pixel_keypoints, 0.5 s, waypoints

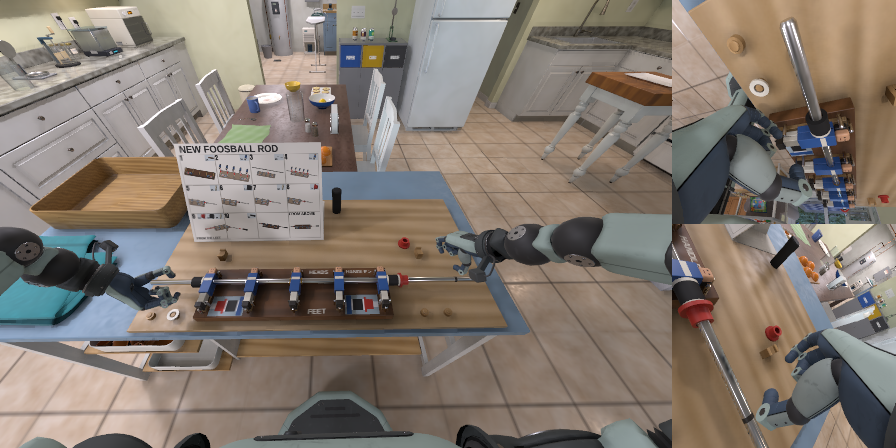R 282 93 565, 0 69 73, -37 -68 64, 24, tips 14 14 91, 14 65 92, 5 36 62, -8 34 55. L -370 142 527, 89 -14 43, 1 -95 -33, 24, tips 14 -14 91, 13 -65 92, 5 -37 61, -9 -34 55. Base. Camera 1412, 0 -68 -73

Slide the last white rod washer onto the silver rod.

R630506500615562504605545496t500500500m500500500r500500500 L275608494340572492345601497t500507510i501490511m499496520r500500501 B500500500
